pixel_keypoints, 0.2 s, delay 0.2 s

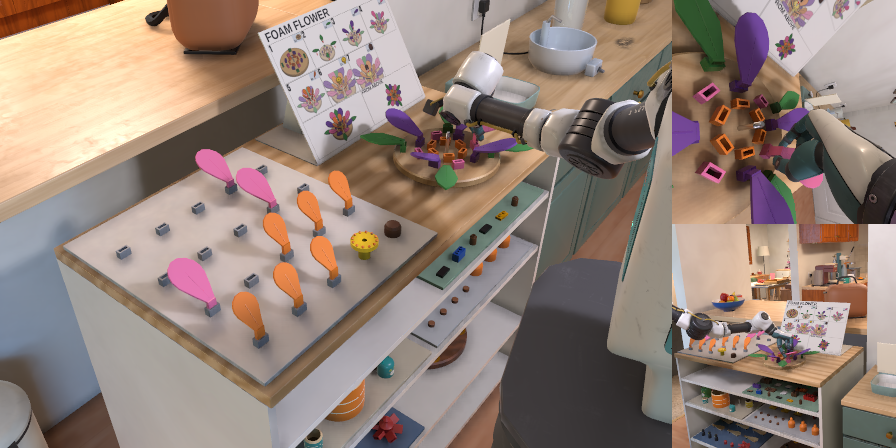R 303 -198 1463, 40 67 62, -24 -58 78, 4, tips 16 33 124, 16 60 125, 7 45 63, -10 43 56, -22 42 51. Base. Camera 774, -2 -81 -59

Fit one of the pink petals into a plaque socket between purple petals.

R619303499639367502636361498t501510497i502490497m500500500r500500500l500500500 B500500500
